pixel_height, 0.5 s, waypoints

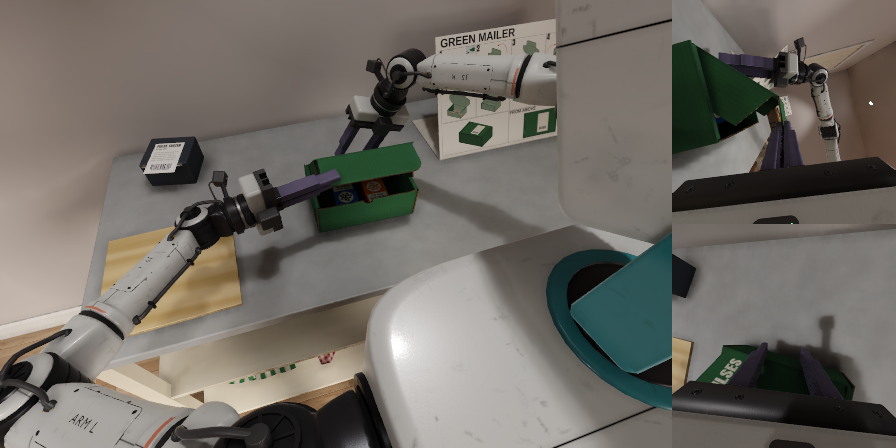R 24 551 657, -39 91 14, 89 34 30, 61. L -19 447 464, 90 -2 43, 2 -99 -10, 2. Base. Camera 624, -2 78 62, 100 3 0

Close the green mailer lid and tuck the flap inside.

R351154073 L330178178500500500528
